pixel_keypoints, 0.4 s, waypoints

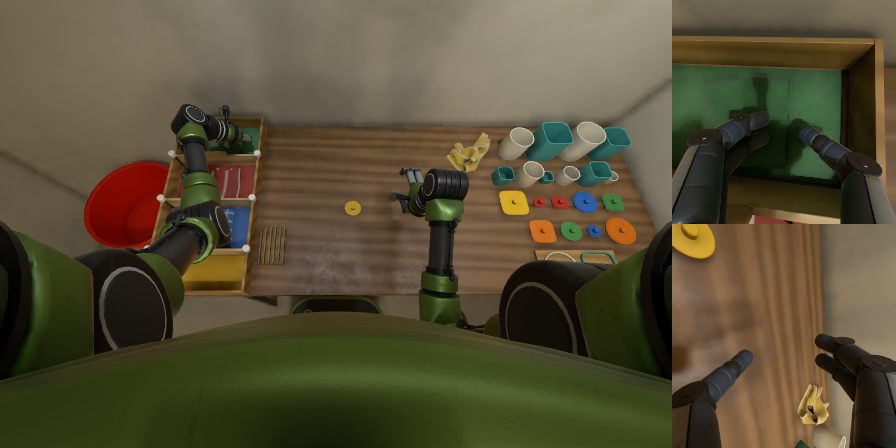R 210 -114 828, -12 -42 90, 6 -91 -42, 65, tips 0 -42 146, 12 41 147, -12 41 147. L -355 -300 968, -11 -12 99, 99 4 11, 30, tips 0 24 145, 12 -23 146, -12 -23 147. Base. Head 0 69. Camera 847, 0 -36 -93

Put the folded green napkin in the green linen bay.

R582463500565461498569425502t500500500i500500500m500500500 L386336367410353383392349386t500501501i500500500m500500500 B500500500 E500500
